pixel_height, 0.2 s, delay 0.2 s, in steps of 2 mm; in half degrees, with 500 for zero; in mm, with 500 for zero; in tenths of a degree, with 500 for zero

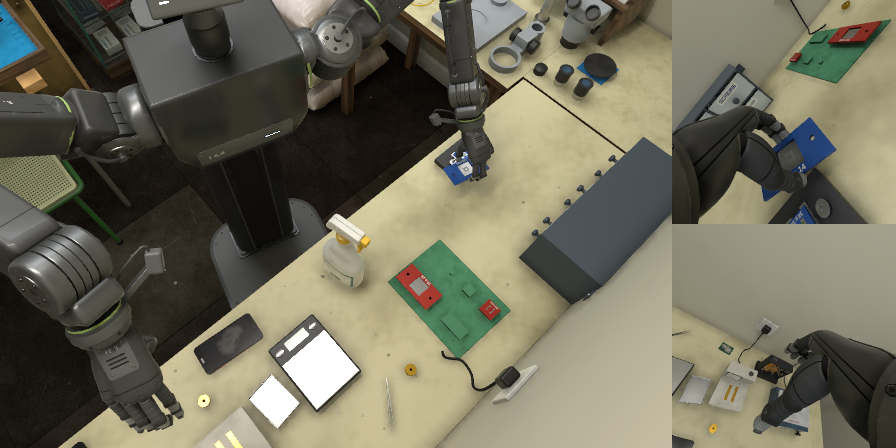R -221 621 80, 0 100 0, 44 0 -90, 81, tips 13 -10 103, 18 89 104, 3 89 105, -11 90 102, -24 88 86. L 326 1004 632, 0 100 -1, -47 0 88, 49, tips 13 -8 105, 20 -69 105, 6 -69 105, -9 -35 47, -18 -35 43. Base. Camera 1903, 0 90 43, 100 0 0

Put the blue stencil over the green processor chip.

R161376641500500500500 L465152446501480500485t501478497i499512499m500510498r500500500l500500500 B500500500
